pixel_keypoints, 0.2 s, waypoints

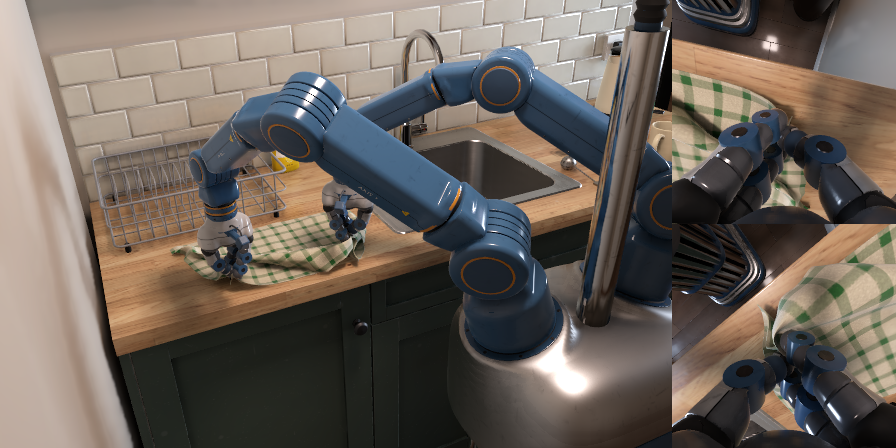R 28 10 1290, 4 87 48, -96 -10 26, 0, tips 0 -2 113, 21 6 118, -18 2 116. L -209 83 1209, 5 87 48, -79 33 -52, 0, tips 0 5 115, 18 -6 118, -19 -7 119. Camera 1604, -5 -88 -48

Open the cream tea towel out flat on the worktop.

R507426495511505495502503495t500510492i495490494m503493496 L373484491377568491386563490t500486489i496510494m504513492
